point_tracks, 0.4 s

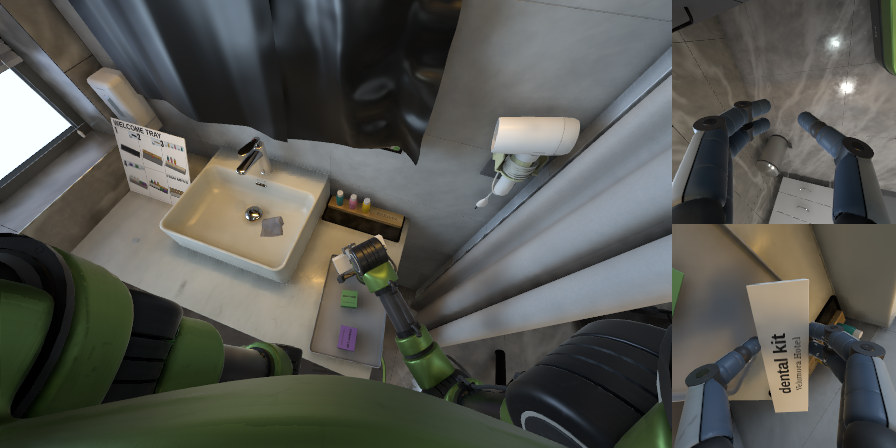R 55 118 845, -23 -10 97, -41 -89 -19, 47, tips 0 -32 145, 12 32 146, -12 32 146. L -475 473 822, -34 43 83, 75 66 -3, 30, tips 0 24 145, 12 -23 146, -12 -23 146. Base. Camera 1692, 0 -49 -87
0: (364.0, 268.4, 0.729)
1: (355.6, 267.2, 0.852)
2: (347.6, 249.7, 0.839)
3: (0.000, -0.032, 0.145)
4: (0.012, 0.032, 0.146)
5: (-0.012, 0.032, 0.146)
10: (182.5, 370.6, 0.722)
11: (194.1, 373.9, 0.821)
12: (182.8, 363.6, 0.823)
13: (0.000, 0.024, 0.145)
14: (0.012, -0.023, 0.146)
15: (-0.012, -0.023, 0.146)
base: (0.000, 0.000, 0.000)

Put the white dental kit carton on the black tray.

0: (365.4, 256.2, 0.751)
1: (359.9, 252.7, 0.873)
2: (348.4, 244.0, 0.862)
3: (0.000, -0.021, 0.143)
4: (0.012, 0.022, 0.144)
5: (-0.012, 0.023, 0.144)
10: (182.5, 370.6, 0.722)
11: (194.0, 373.9, 0.822)
12: (182.8, 363.5, 0.823)
15: (-0.012, -0.022, 0.146)
